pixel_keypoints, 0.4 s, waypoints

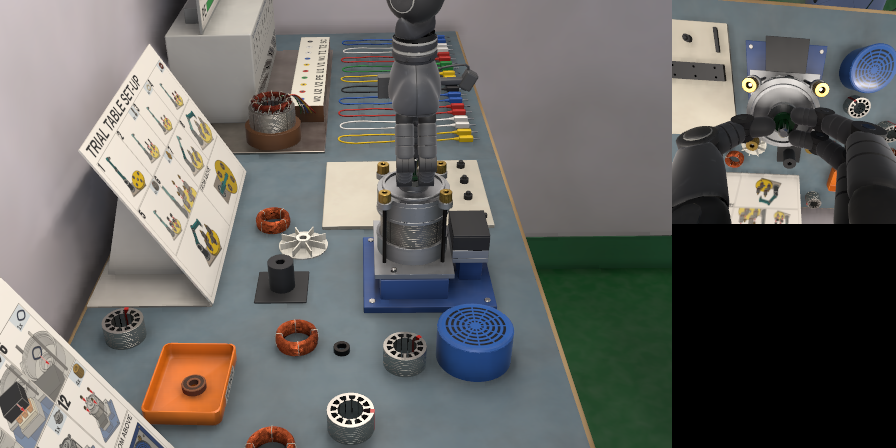R 112 -72 1142, 4 85 53, -2 53 -85, 16, tips 0 -22 159, 15 17 160, -15 17 160. Base. Camera 727, -3 -85 -53

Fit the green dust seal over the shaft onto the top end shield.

R578316503576423501576439505t500500500i500500500m500500500 B500500500
